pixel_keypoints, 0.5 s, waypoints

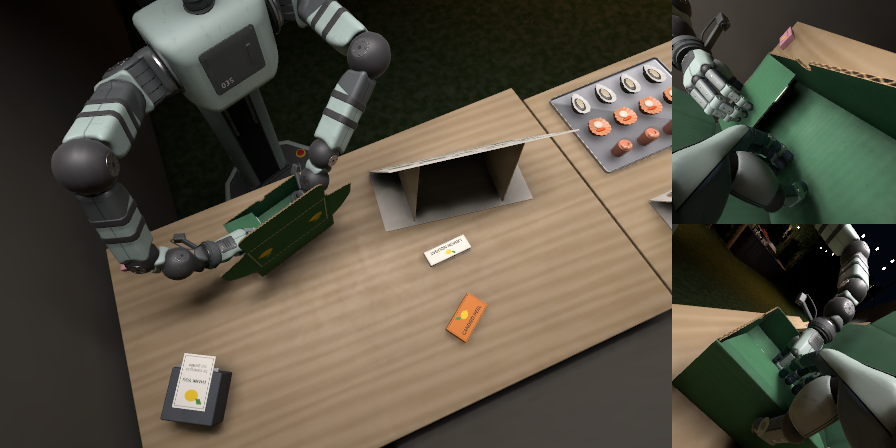R -225 53 945, 26 22 94, 78 -63 -7, 53, tips 12 6 104, 17 72 105, 3 73 105, -10 68 102. L -122 10 1010, 6 36 93, 76 -62 19, 27, tips 12 -20 104, 18 -58 105, 3 -59 105, -11 -59 102. Base. Camera 1732, -6 -36 -93

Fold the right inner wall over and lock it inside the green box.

R394512505405540500421523509t500509500i500494500m500496500r500499500 L448481509464495509449514508t500500500i500500500m499488504r500500500 B500500500
